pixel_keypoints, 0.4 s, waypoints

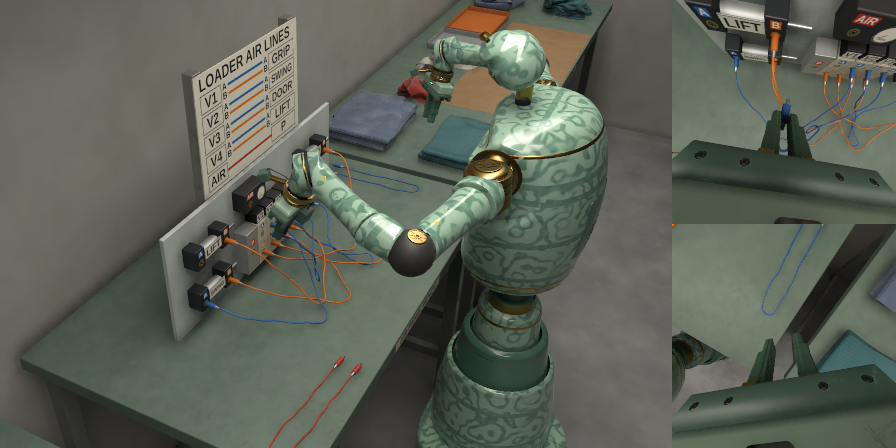R 286 -331 2259, -21 84 50, -32 -54 78, 26. L -126 18 1681, -34 62 70, 54 -48 69, 11. Base. Camera 1234, 1 -82 -57

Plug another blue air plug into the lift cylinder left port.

R602284500 L415518446390550446384559447 B500500500
